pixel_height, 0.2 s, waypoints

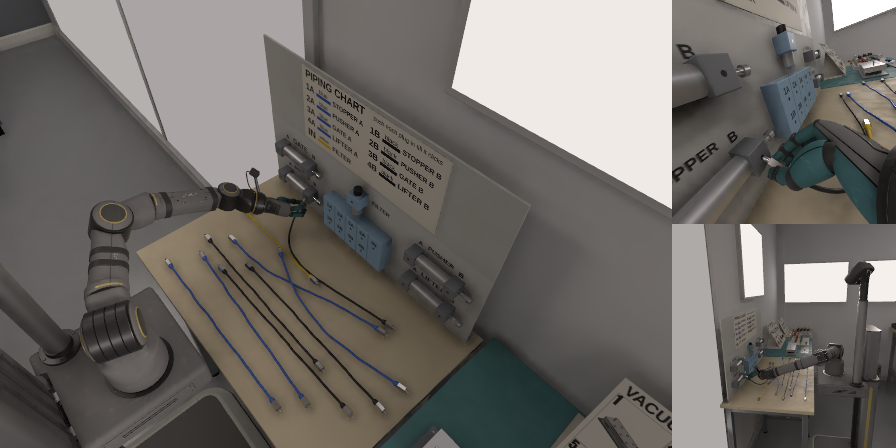R -100 985 933, 61 48 63, 72 1 -70, 8, tips 13 30 104, 17 50 105, 3 51 105. Base. Camera 1058, 0 75 66, 100 -1 0

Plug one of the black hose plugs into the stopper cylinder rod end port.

R299203075496500509492t503524489i499485494m501491496 B500500500
